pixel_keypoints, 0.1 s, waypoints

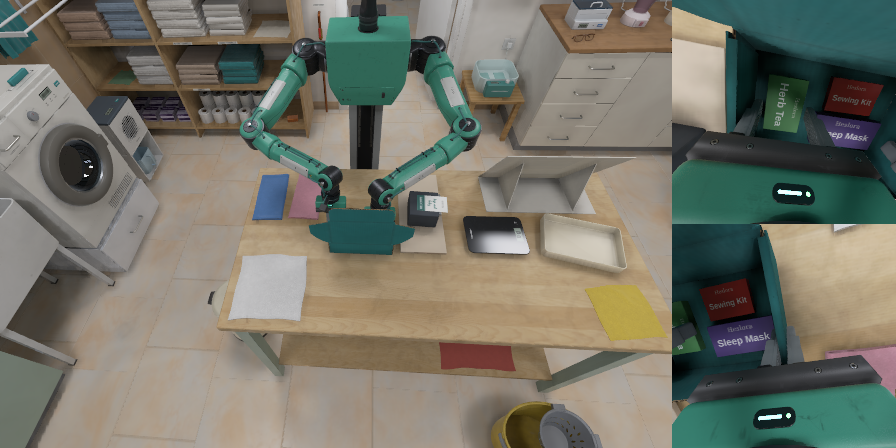R -16 0 1308, 3 77 64, -100 -3 8, 9. L 161 35 1285, 4 69 72, -100 -3 8, 60. Base. Camera 1988, -5 -58 -81

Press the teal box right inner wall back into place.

R494462502497500502492499502 L543460456 B500500500
